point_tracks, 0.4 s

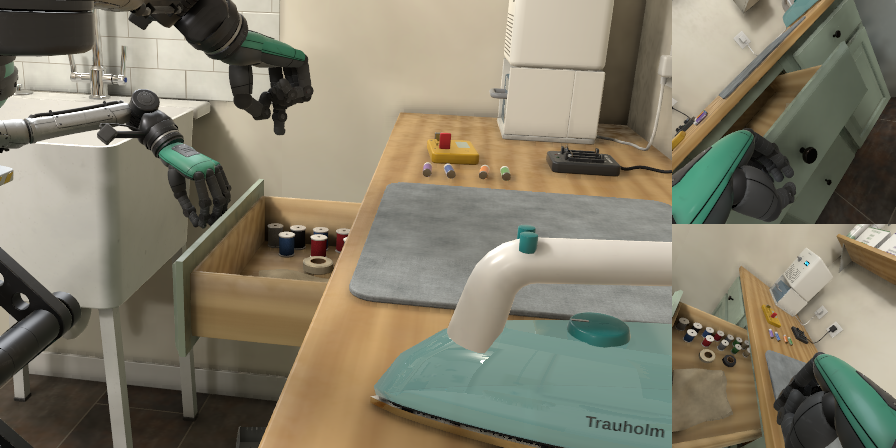R -72 -123 933, 21 88 42, 64 -45 62, 0, tips 21 44 80, 17 48 124, 6 44 74, -10 40 67, -22 39 60. L -234 -7 1275, 15 97 20, -82 1 58, 6, tips 15 -38 122, 21 -58 124, 4 -61 124, -12 -63 122, -28 -65 109. Camera 471, 3 -95 -31
0: (253.3, 30.3, 0.882)
1: (272.4, 128.1, 0.926)
2: (283.4, 122.2, 0.939)
3: (0.021, 0.044, 0.080)
4: (0.017, 0.048, 0.124)
5: (0.006, 0.044, 0.074)
6: (-0.010, 0.040, 0.067)
7: (-0.022, 0.039, 0.060)
10: (185.1, 149.8, 1.250)
11: (193.4, 219.0, 1.282)
12: (204.3, 218.8, 1.267)
13: (0.015, -0.038, 0.122)
14: (0.021, -0.058, 0.124)
15: (0.004, -0.061, 0.124)
16: (-0.012, -0.063, 0.122)
17: (-0.028, -0.065, 0.109)

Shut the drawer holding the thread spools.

0: (253.2, 30.4, 0.882)
1: (272.3, 128.1, 0.926)
2: (283.3, 122.3, 0.939)
10: (185.0, 153.8, 1.252)
11: (191.8, 222.7, 1.287)
12: (206.4, 222.5, 1.267)
13: (0.015, -0.032, 0.124)
14: (0.021, -0.062, 0.125)
15: (0.004, -0.063, 0.125)
